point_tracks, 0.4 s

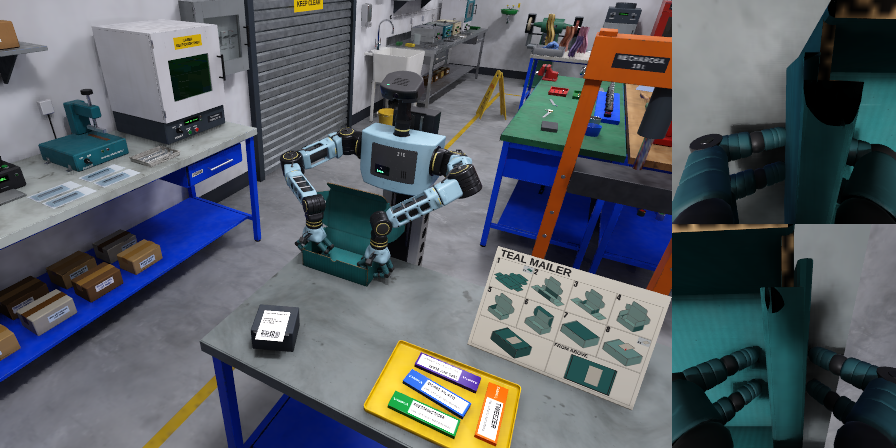R -81 121 1648, -1 86 50, -88 -25 41, 44, tips 19 -30 114, 19 30 114, -19 30 114, -19 -30 114. L 141 188 1549, -3 86 51, -89 -26 38, 2, tips 19 15 106, 19 -3 106, -19 -3 106, -19 15 106. Base. Camera 950, 2 -86 -51
0: (313.1, 227.8, 1.587)
1: (320.9, 257.3, 1.635)
2: (306.3, 252.6, 1.661)
3: (0.019, -0.030, 0.114)
4: (0.019, 0.030, 0.114)
5: (-0.019, 0.030, 0.114)
6: (-0.019, -0.030, 0.114)
10: (377.3, 247.8, 1.487)
11: (371.6, 274.6, 1.553)
12: (377.4, 276.6, 1.545)
13: (0.019, 0.015, 0.106)
14: (0.019, -0.003, 0.106)
15: (-0.019, -0.003, 0.106)
16: (-0.019, 0.015, 0.106)
base: (0.000, 0.000, 0.000)

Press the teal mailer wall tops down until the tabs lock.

0: (313.7, 229.4, 1.589)
1: (321.2, 258.8, 1.638)
2: (306.4, 253.8, 1.664)
3: (0.019, -0.032, 0.115)
6: (-0.019, -0.035, 0.116)
10: (375.8, 249.3, 1.492)
11: (370.0, 275.8, 1.559)
12: (377.0, 278.2, 1.548)
13: (0.019, 0.019, 0.107)
14: (0.019, -0.007, 0.106)
15: (-0.019, -0.007, 0.106)
16: (-0.019, 0.019, 0.107)
